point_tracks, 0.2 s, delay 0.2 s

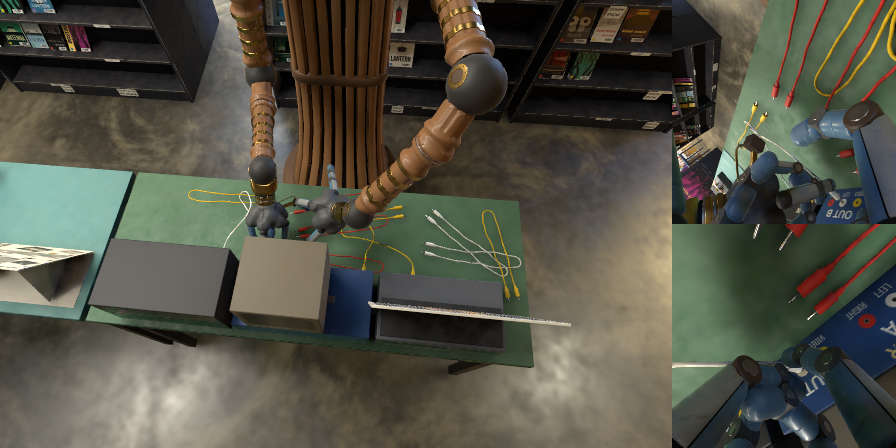R -213 89 1305, -1 87 50, -6 50 -86, 0, tips 0 17 153, 11 -1 179, 0 -24 111, -10 -1 178. L -73 -43 1280, -46 -6 89, 82 35 45, 26, tips 0 23 163, 146 0 158, 0 -22 162, -144 0 159. Base. Camera 2061, -3 -41 -91
0: (266.3, 218.2, 1.245)
1: (269.8, 248.8, 1.314)
2: (268.6, 252.3, 1.297)
3: (0.000, 0.017, 0.153)
4: (0.011, -0.001, 0.179)
5: (0.000, -0.024, 0.111)
6: (-0.010, -0.001, 0.178)
10: (328.9, 210.7, 1.174)
11: (318.0, 212.1, 1.290)
12: (305.9, 206.9, 1.270)
13: (0.000, 0.023, 0.163)
14: (0.146, 0.000, 0.158)
15: (0.000, -0.022, 0.162)
16: (-0.144, 0.000, 0.159)
base: (0.000, 0.000, 0.000)

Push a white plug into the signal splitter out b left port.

0: (265.9, 218.9, 1.244)
1: (269.5, 249.5, 1.313)
2: (268.2, 252.9, 1.296)
3: (0.000, 0.019, 0.150)
4: (-0.005, 0.001, 0.169)
5: (0.000, -0.026, 0.113)
6: (0.005, -0.001, 0.169)
10: (328.9, 210.6, 1.174)
11: (318.1, 212.1, 1.290)
12: (305.8, 206.8, 1.270)
16: (-0.146, 0.000, 0.157)
